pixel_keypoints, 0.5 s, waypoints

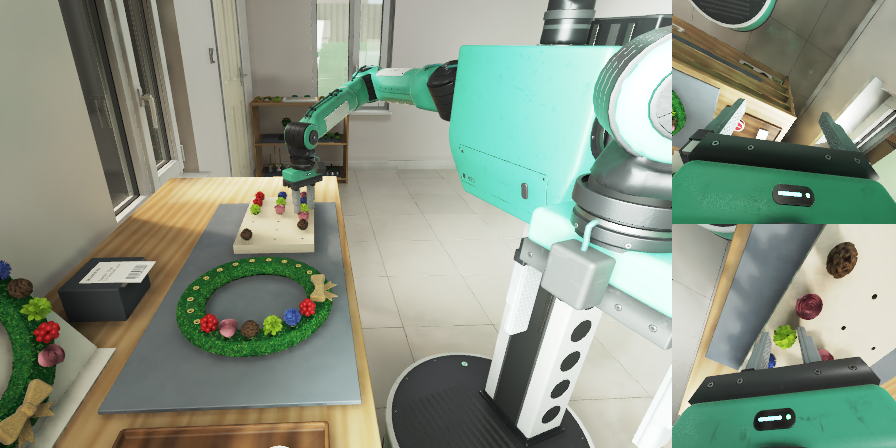R -94 -49 1109, 0 90 43, -70 30 -65, 39. L 191 114 304, 0 90 43, 35 40 -84, 110. Base. Camera 485, 1 -90 -43

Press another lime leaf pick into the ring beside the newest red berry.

R466416500 L784511500 B500500500
